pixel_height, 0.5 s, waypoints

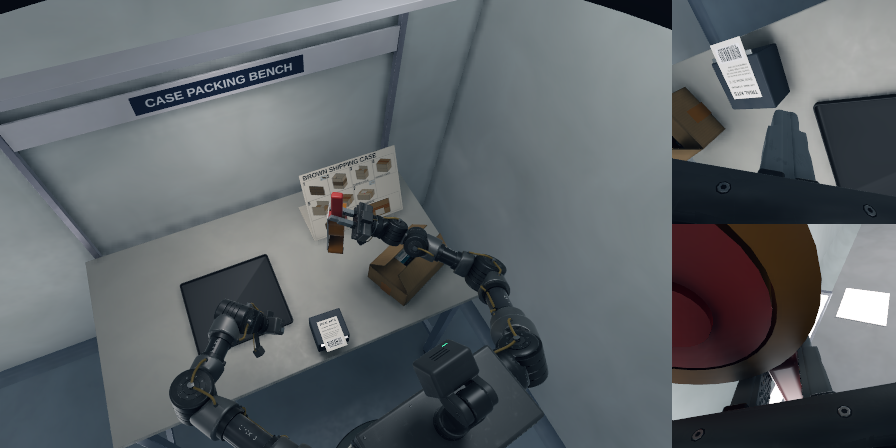R 12 1152 803, -93 -37 6, -10 9 -99, 22. L -157 1423 532, 41 90 18, -91 37 19, 0. Base. Camera 1649, 1 83 55, 100 -2 0

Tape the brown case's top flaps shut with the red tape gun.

R331213497500500500478 L278329225500500500500 B458502459
